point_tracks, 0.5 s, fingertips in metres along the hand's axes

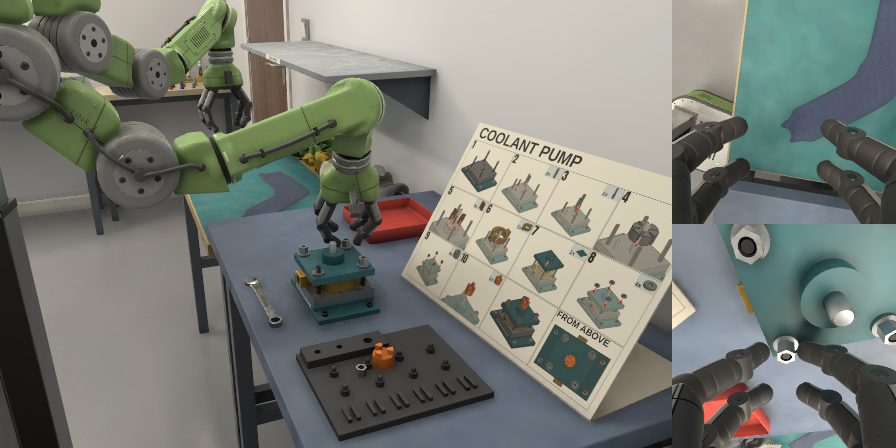R 17 14 993, -4 72 69, -99 6 -12, 20, tips 18 -18 147, 18 18 147, -18 17 147, -18 -17 146. L -276 -252 1446, 1 93 38, 86 -20 47, 55, tips 19 35 146, 18 -36 146, -18 -35 147, -18 35 146. Base. Camera 481, -1 -93 -38
0: (348.7, 177.3, 0.909)
1: (356.2, 230.3, 0.995)
2: (333.3, 231.7, 0.990)
3 thumb: (0.018, -0.018, 0.147)
4 index: (0.018, 0.018, 0.147)
5 middle: (-0.018, 0.017, 0.147)
6 ring: (-0.018, -0.017, 0.146)
10: (221.3, 74.2, 1.401)
11: (239.3, 121.2, 1.464)
12: (211.2, 124.8, 1.429)
13 thumb: (0.019, 0.035, 0.146)
14 index: (0.018, -0.036, 0.146)
15 middle: (-0.018, -0.035, 0.147)
16 ring: (-0.018, 0.035, 0.146)
base: (0.000, 0.000, 0.000)

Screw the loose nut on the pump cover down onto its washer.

0: (349.0, 177.0, 0.910)
1: (353.2, 230.1, 0.996)
2: (334.1, 231.6, 0.990)
3 thumb: (0.018, -0.014, 0.147)
4 index: (0.018, 0.014, 0.147)
5 middle: (-0.018, 0.013, 0.147)
6 ring: (-0.018, -0.014, 0.146)
10: (221.0, 74.2, 1.401)
11: (239.0, 121.2, 1.464)
12: (210.9, 124.8, 1.429)
